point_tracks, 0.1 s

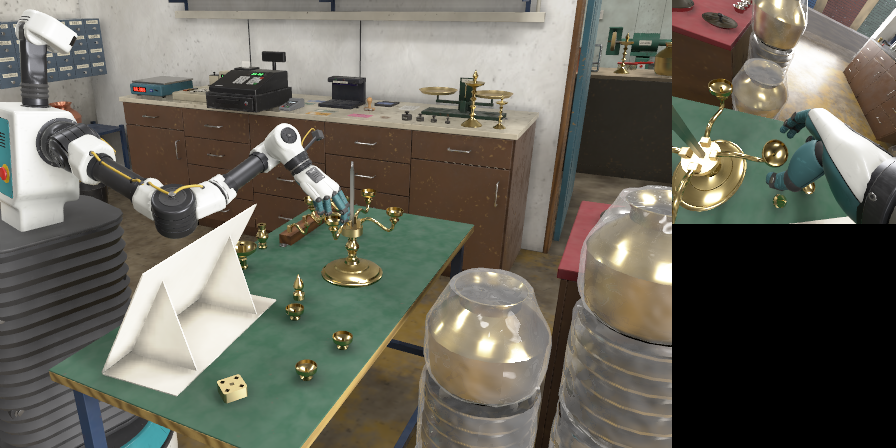R -11 -23 1456, 18 82 54, 73 26 -63, 66, tips 15 6 124, 24 87 125, 6 87 126, -10 40 66, -21 39 60. Base. Camera 740, -1 -93 -37
0: (321.9, 172.8, 1.391)
1: (318.8, 209.6, 1.483)
2: (343.2, 218.1, 1.428)
3: (0.015, 0.006, 0.124)
4: (0.024, 0.087, 0.125)
5: (0.006, 0.087, 0.126)
6: (-0.010, 0.040, 0.066)
7: (-0.021, 0.039, 0.060)
base: (0.000, 0.000, 0.000)

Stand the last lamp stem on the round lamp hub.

0: (326.5, 163.5, 1.389)
1: (322.7, 200.3, 1.482)
2: (348.7, 208.0, 1.431)
4: (0.024, 0.088, 0.125)
6: (-0.010, 0.040, 0.065)
base: (0.000, 0.000, 0.001)
